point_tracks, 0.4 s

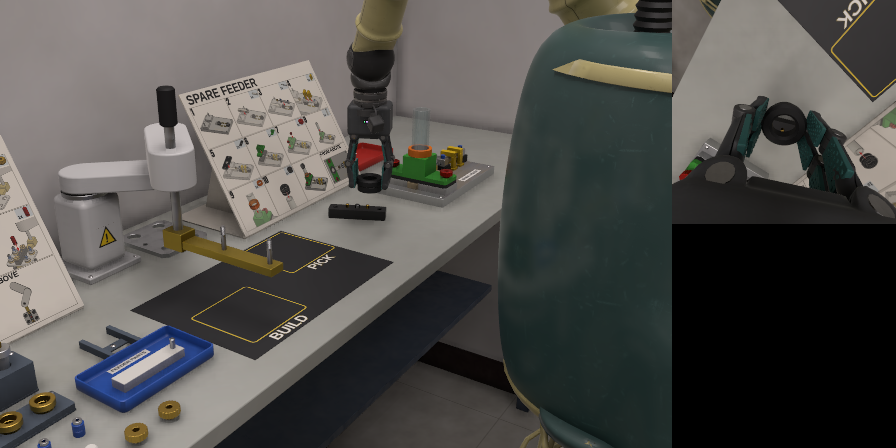R 66 -93 1501, 1 92 39, -98 -6 17, 50. Base. Camera 1449, 0 -92 -38
0: (369.2, 115.6, 1.455)
1: (386.7, 176.3, 1.495)
2: (351.1, 174.5, 1.507)
base: (0.000, 0.000, 0.000)

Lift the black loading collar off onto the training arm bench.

0: (357.8, 155.5, 1.444)
1: (372.6, 215.5, 1.485)
2: (342.4, 213.6, 1.495)
